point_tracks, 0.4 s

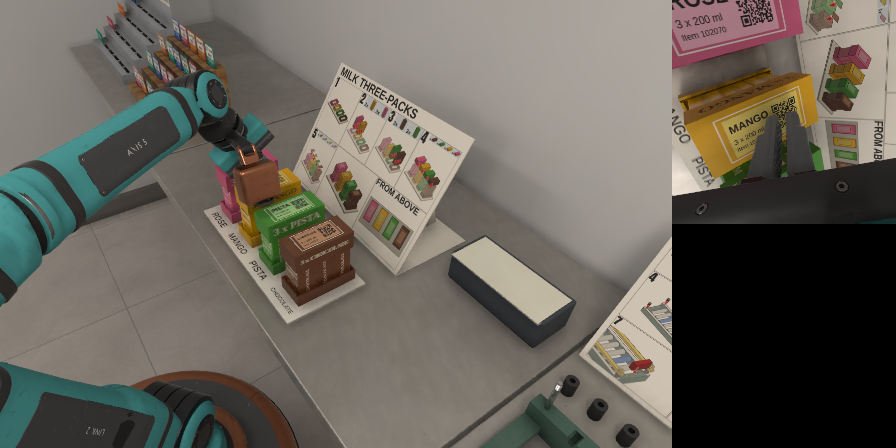R -133 -101 960, 43 46 77, 70 -71 3, 7. Base. Camera 694, 0 -77 -64
0: (232.7, 137.0, 0.867)
1: (264.0, 177.6, 0.960)
2: (273.3, 168.2, 0.961)
base: (0.000, 0.000, 0.000)

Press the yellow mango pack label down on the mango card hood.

0: (221.7, 141.4, 0.859)
1: (254.0, 182.2, 0.951)
2: (264.0, 172.1, 0.952)
